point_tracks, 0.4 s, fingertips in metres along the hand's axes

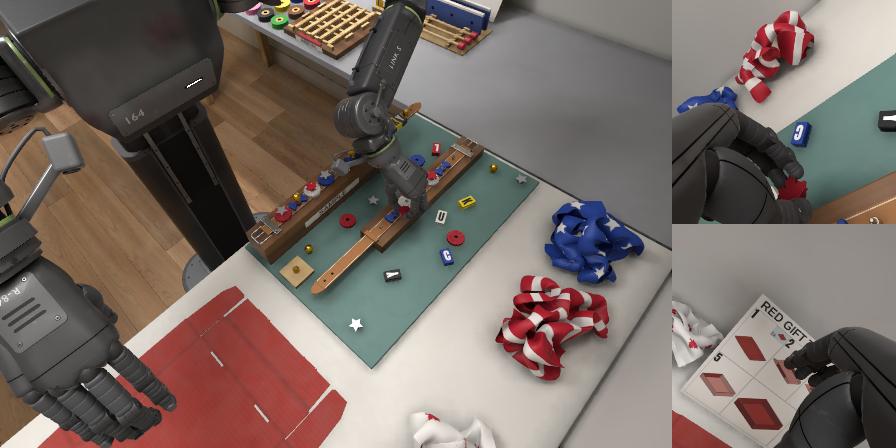R -168 111 333, 9 55 83, 67 59 -46, 81, tips 13 -10 103, 18 89 104, 3 89 105, -11 90 102, -24 88 86. L 128 -28 764, 9 56 83, -82 -43 38, 14, tips 13 -25 104, 20 -51 105, 5 -52 105, -8 -35 49, -18 -34 45. Base. Camera 723, -9 -55 -83
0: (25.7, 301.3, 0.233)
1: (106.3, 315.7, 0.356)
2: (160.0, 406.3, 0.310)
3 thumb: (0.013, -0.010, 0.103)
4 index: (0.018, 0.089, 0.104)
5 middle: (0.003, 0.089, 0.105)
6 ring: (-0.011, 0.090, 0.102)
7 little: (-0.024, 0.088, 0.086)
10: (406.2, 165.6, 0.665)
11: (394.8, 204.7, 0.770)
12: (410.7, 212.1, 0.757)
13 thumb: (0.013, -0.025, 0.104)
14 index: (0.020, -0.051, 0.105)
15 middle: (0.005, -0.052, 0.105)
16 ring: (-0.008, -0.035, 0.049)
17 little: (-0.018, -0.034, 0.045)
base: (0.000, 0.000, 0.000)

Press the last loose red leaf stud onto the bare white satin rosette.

0: (26.0, 301.3, 0.233)
1: (106.4, 315.8, 0.356)
2: (159.9, 406.4, 0.310)
10: (410.3, 151.0, 0.707)
11: (401.7, 191.7, 0.809)
12: (411.5, 194.5, 0.803)
13 thumb: (0.014, -0.031, 0.103)
14 index: (0.019, -0.046, 0.104)
15 middle: (0.005, -0.049, 0.104)
